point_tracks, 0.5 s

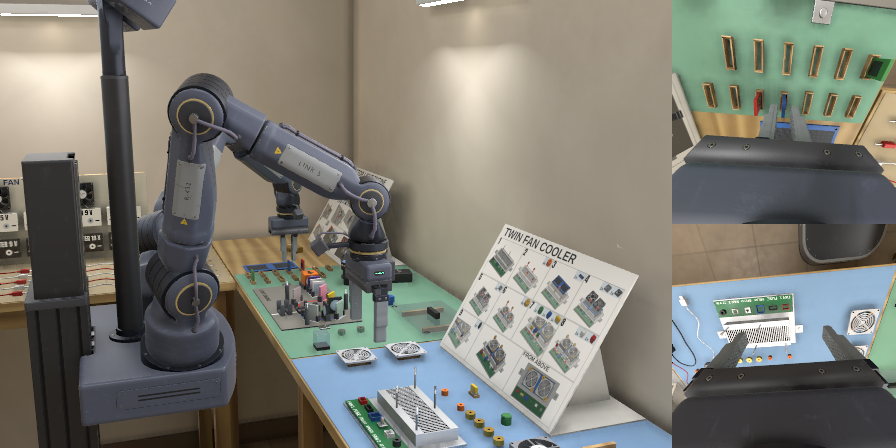R 55 174 1292, 0 98 21, -31 -20 93, 110. L -139 97 2176, 0 98 21, -95 7 -30, 18. Base. Camera 605, 0 -98 -21
0: (366.8, 256.1, 1.266)
1: (380.0, 334.9, 1.231)
2: (354.2, 310.8, 1.352)
10: (287.2, 215.9, 2.151)
11: (281.7, 256.2, 2.170)
12: (294.1, 255.2, 2.182)
base: (0.000, 0.000, 0.000)

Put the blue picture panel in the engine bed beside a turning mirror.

0: (367.1, 256.0, 1.267)
1: (380.2, 334.8, 1.231)
2: (354.3, 310.7, 1.352)
10: (287.4, 222.1, 2.155)
11: (285.1, 262.0, 2.177)
12: (291.6, 261.4, 2.183)
